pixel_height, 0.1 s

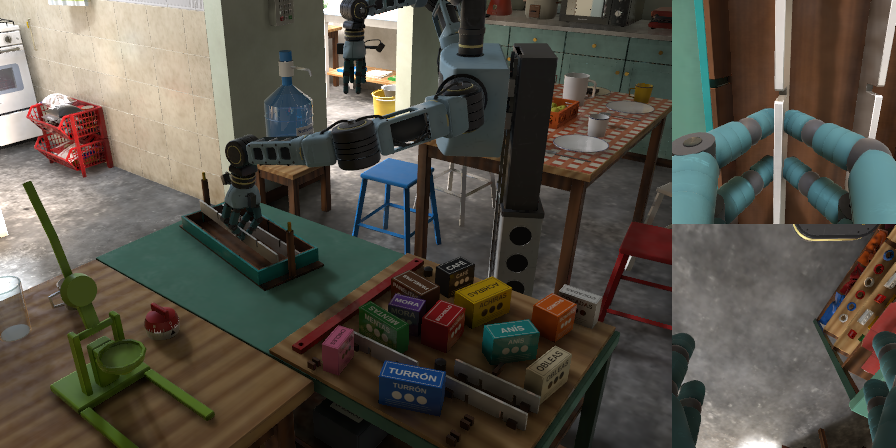R 49 474 1902, 0 100 0, -16 0 -99, 112, tips 19 -66 131, 19 66 131, -19 66 131, -19 -66 131. L -255 715 1393, -12 99 6, 76 6 64, 0, tips 18 5 129, 19 -9 131, -19 -10 130, -19 5 129. Base. Camera 779, -1 45 89, 100 2 0

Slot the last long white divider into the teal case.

R354083305500500500500 L241230062498501499500t500482489i500531480m500532479r500474482 B500500500
